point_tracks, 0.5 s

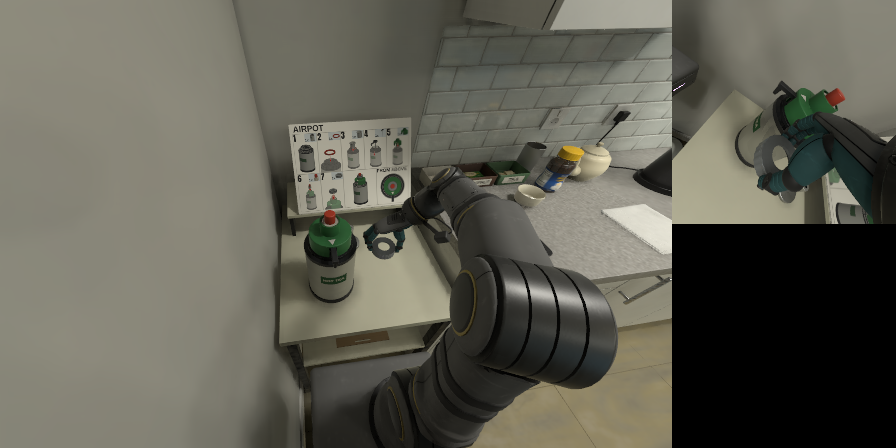R 120 59 597, 0 70 71, -99 -10 10, 52, tips 13 7 105, 18 70 105, 3 71 105. Base. Camera 1480, 0 -71 -71
0: (390.2, 211.3, 0.512)
1: (396.8, 247.9, 0.593)
2: (368.2, 244.8, 0.601)
3: (0.013, 0.007, 0.105)
4: (0.018, 0.070, 0.105)
5: (0.003, 0.071, 0.105)
base: (0.000, 0.000, 0.000)

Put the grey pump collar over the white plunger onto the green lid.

0: (364.6, 157.7, 0.441)
1: (372.0, 204.7, 0.530)
2: (347.3, 207.8, 0.522)
3: (0.012, 0.021, 0.104)
4: (0.018, 0.062, 0.104)
5: (0.003, 0.065, 0.104)
